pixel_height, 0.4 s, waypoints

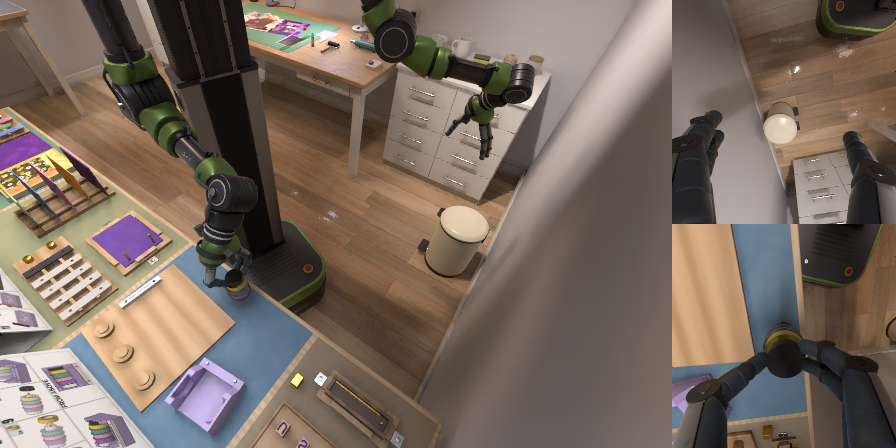R -229 661 392, 2 100 2, 61 -3 79, 32, tips 0 -25 144, 12 23 146, -12 25 146. L 448 593 867, 0 100 0, -59 0 81, 126, tips 0 75 145, 12 -74 147, -12 -74 147. Base. Camera 761, 2 76 65, 100 -3 0

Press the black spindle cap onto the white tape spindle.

R232276092500500500485t500529488i500478492m500474490 L465142168500500500500 B500500500
